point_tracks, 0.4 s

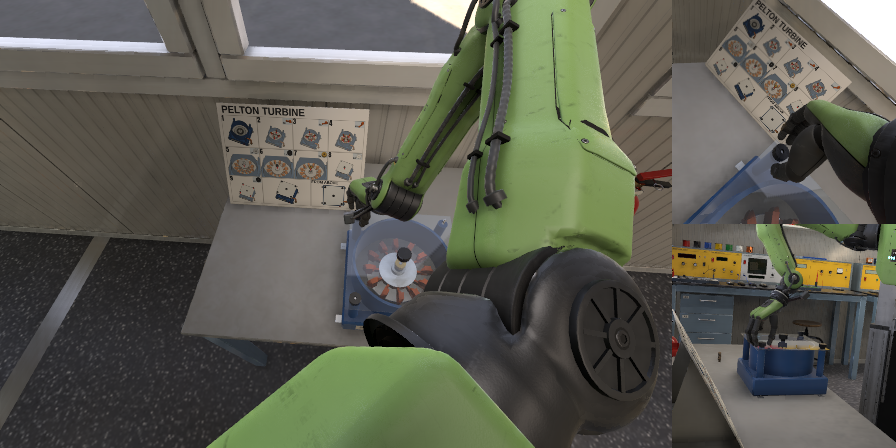R 55 -26 701, -3 52 85, -26 -83 50, 39, tips 15 20 124, 24 74 125, 6 74 125, -10 41 62. Base. Head -37 57. Camera 750, 0 -54 -84
0: (363.0, 180.4, 0.598)
1: (361.4, 222.3, 0.686)
2: (354.1, 202.7, 0.715)
3: (0.015, 0.020, 0.124)
4: (0.024, 0.074, 0.125)
5: (0.006, 0.074, 0.125)
6: (-0.010, 0.041, 0.062)
base: (0.000, 0.000, 0.000)
head: (-0.651, 1.001)

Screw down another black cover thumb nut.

0: (360.7, 179.1, 0.601)
1: (363.0, 221.7, 0.686)
2: (352.2, 203.5, 0.716)
3: (0.015, 0.019, 0.124)
6: (-0.010, 0.041, 0.066)
